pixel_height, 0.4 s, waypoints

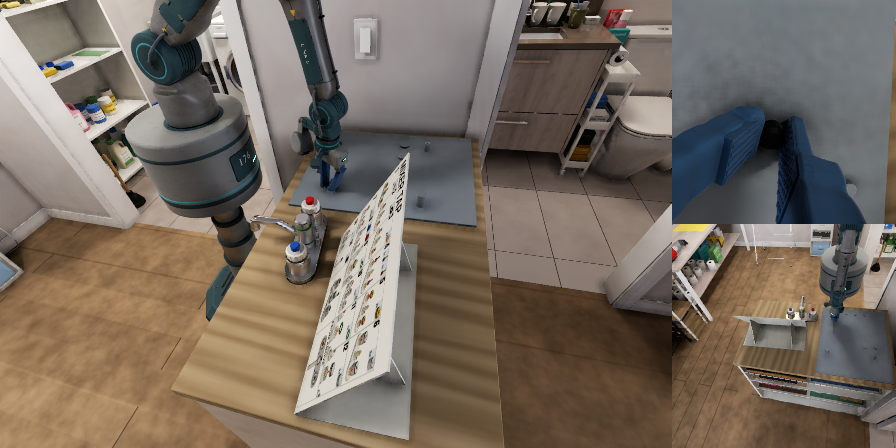R -77 594 785, -12 99 12, -74 -17 65, 16. Base. Camera 615, -6 70 71, 100 8 0

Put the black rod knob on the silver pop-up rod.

R325180030500500500494 B500500500
